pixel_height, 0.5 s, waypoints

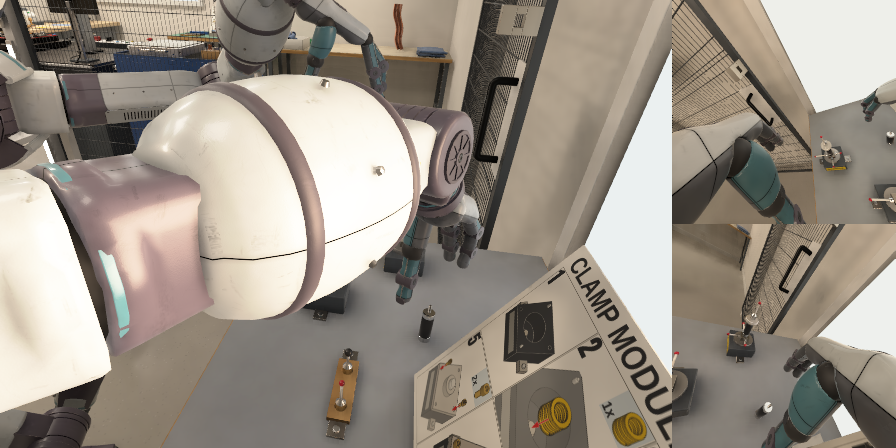R 153 349 453, 1 100 0, 72 -1 70, 111, tips 21 -8 153, 30 123 155, 6 123 155. L 16 162 734, 0 100 0, -97 0 -24, 119, tips 21 14 152, 30 -130 154, 6 -130 154. Base. Camera 496, 2 52 86, 100 -3 0

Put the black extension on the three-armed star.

R431270147500500500474t501494499i492506498m503431442 L341093335 B500500500
